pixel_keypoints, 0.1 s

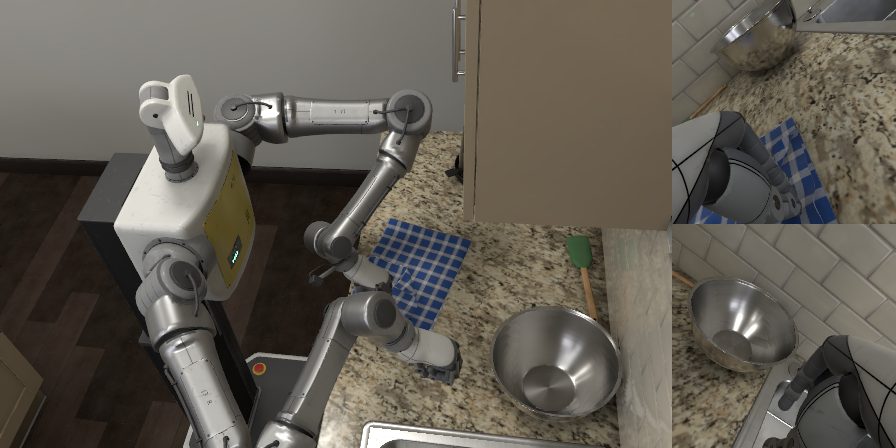R 194 285 1335, 12 66 74, 97 6 -22, 17, tips 15 27 134, 16 74 135, 7 47 81, -11 43 71. L 97 200 1673, 14 67 73, -93 -16 33, 0, tips 17 -43 135, 18 -55 135, 7 -48 71, -11 -45 63. Camera 1409, -13 -66 -74

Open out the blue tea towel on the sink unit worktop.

R598669500591718500607721500t500501500i500500500m500501500r500500500 L536566491t501492497i501506498m500500501r500501501
